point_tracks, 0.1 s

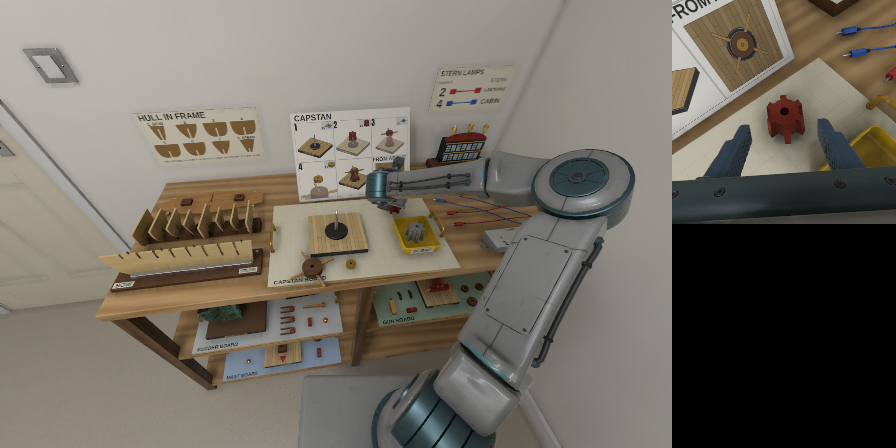R 182 -81 830, 33 3 94, 89 32 -33, 67. Camera 614, 0 -71 -71
0: (385.8, 192.7, 0.717)
1: (378.5, 194.3, 0.844)
2: (404.4, 202.0, 0.816)

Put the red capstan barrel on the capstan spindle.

0: (388.1, 194.8, 0.742)
1: (380.3, 195.9, 0.869)
2: (405.5, 203.2, 0.842)
